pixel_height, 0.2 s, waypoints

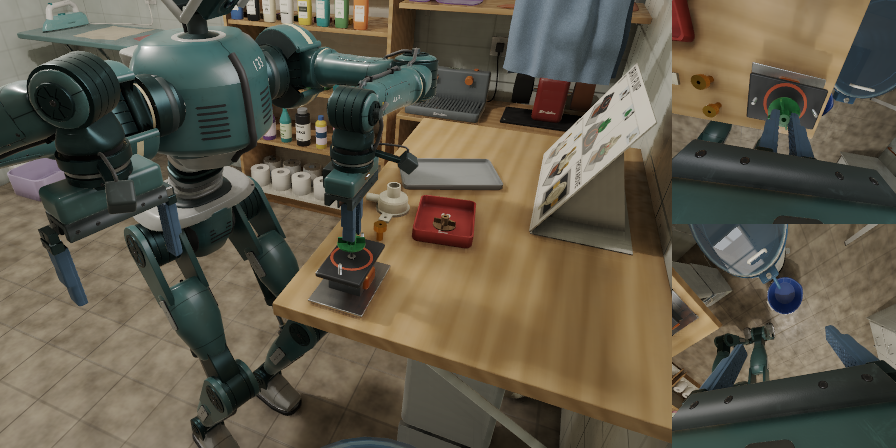R -244 346 446, 0 100 0, -65 0 -76, 110. L 25 443 670, 0 100 0, -41 0 -91, 14. Base. Camera 560, 0 54 84, 100 0 0

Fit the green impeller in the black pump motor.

L351231114500500500494 B500500500
